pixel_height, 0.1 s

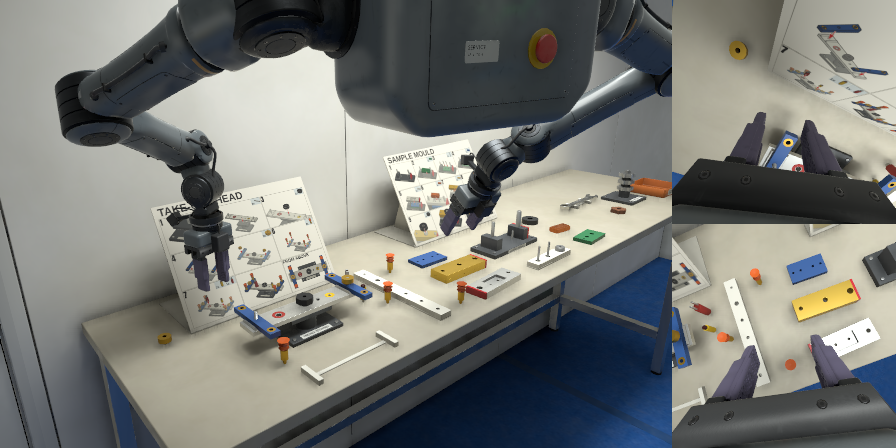R 281 423 1179, -24 85 47, 89 0 45, 66. L -280 486 1044, 0 100 0, 58 0 81, 46. Base. Camera 618, -1 33 94, 100 3 0

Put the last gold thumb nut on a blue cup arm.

R458225195 L194282131500461500500 B500500500
